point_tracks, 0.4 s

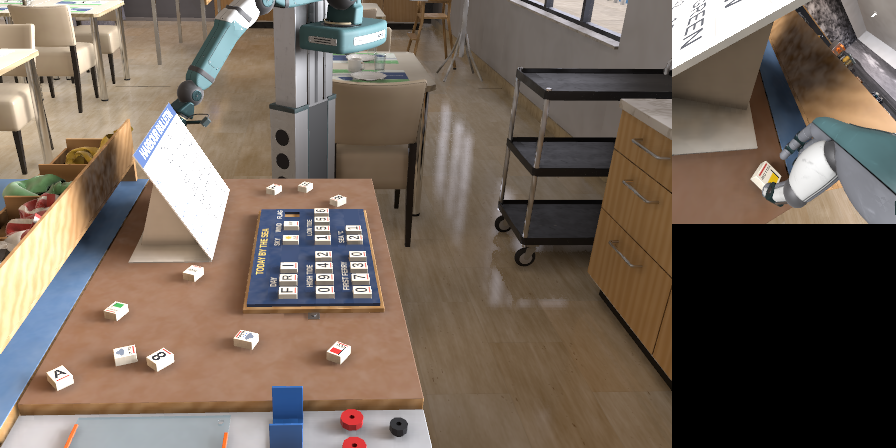R -503 -159 1884, -4 89 46, -70 30 -65, 25, tips 15 19 125, 15 75 125, 7 44 74. Base. Camera 1540, 2 -90 -44
0: (160.5, 130.0, 1.829)
1: (170.4, 167.1, 1.899)
2: (157.1, 170.8, 1.870)
3: (0.015, 0.019, 0.125)
4: (0.015, 0.075, 0.125)
5: (0.007, 0.044, 0.074)
base: (0.000, 0.000, 0.000)

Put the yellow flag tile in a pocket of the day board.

0: (160.1, 139.6, 1.844)
1: (170.0, 175.9, 1.915)
2: (156.8, 179.8, 1.886)
